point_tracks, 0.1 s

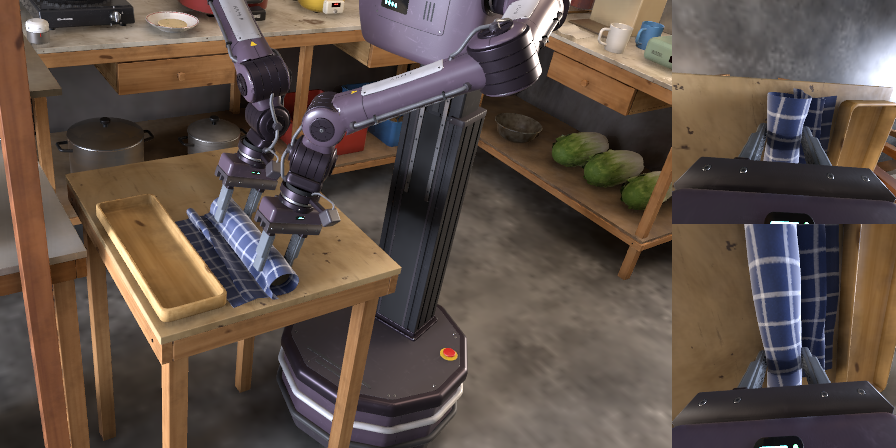R -197 -15 1367, -35 86 37, -78 -5 -63, 47. L -110 69 1253, -35 86 38, -78 -4 -63, 47. Camera 774, 12 -84 -54
0: (251.7, 159.4, 1.322)
1: (247.4, 215.9, 1.388)
2: (217.0, 214.0, 1.346)
10: (294.8, 203.0, 1.208)
11: (256.3, 261.9, 1.232)
12: (288.2, 262.3, 1.274)

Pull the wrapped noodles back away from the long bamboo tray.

0: (255.9, 157.5, 1.324)
1: (253.3, 213.3, 1.392)
2: (224.3, 212.7, 1.354)
10: (299.6, 201.3, 1.212)
11: (264.6, 260.7, 1.241)
12: (294.8, 259.6, 1.280)
